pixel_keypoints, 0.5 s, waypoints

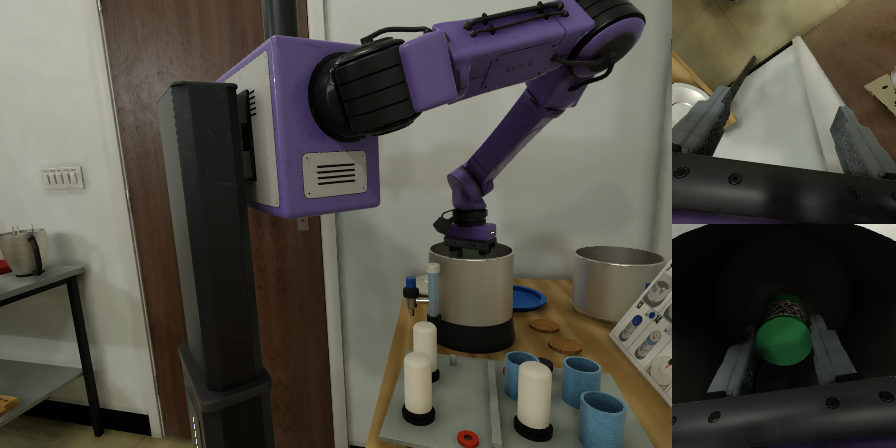R 288 119 825, 6 98 17, -71 -8 70, 47. L -38 -119 1180, 5 98 17, -51 -12 85, 94. Base. Camera 398, -6 -98 -17

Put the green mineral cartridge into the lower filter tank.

R632506501645591504618584499 L484382500 B500500500
